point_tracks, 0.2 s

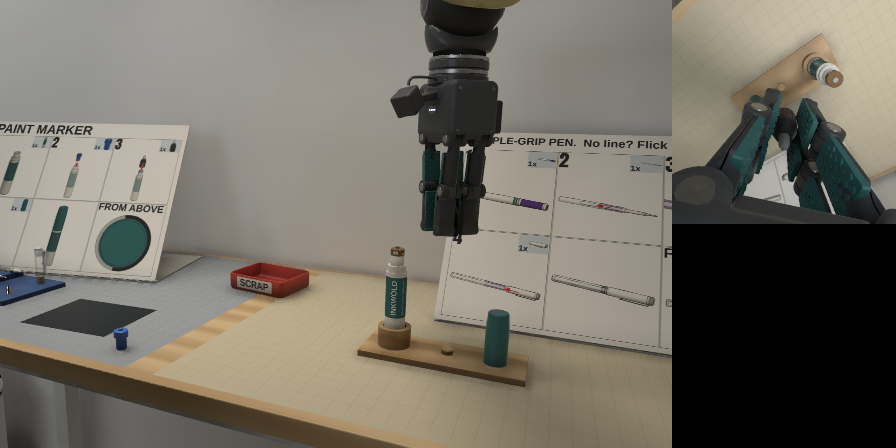R 128 -8 603, -2 98 18, -29 -18 94, 18. Camera 269, 2 -98 -18
0: (455.1, 107.3, 0.581)
1: (457.0, 218.7, 0.585)
2: (440.5, 213.2, 0.621)

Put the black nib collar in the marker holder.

0: (459.1, 113.2, 0.581)
1: (455.5, 223.2, 0.593)
2: (449.3, 220.0, 0.613)
